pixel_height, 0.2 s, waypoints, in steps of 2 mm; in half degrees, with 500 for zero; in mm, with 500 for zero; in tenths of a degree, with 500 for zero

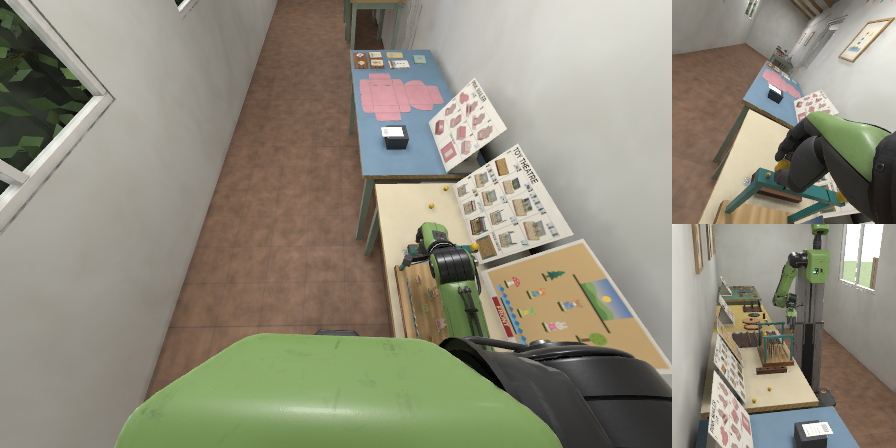R 256 614 294, 5 99 16, 23 -17 96, 13, tips 13 32 124, 23 57 124, 6 63 125, -10 43 56. Base. Camera 1683, 0 86 51, 100 0 0

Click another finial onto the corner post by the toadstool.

R418243535499501501487t501517494i499496498m500488494r500500500
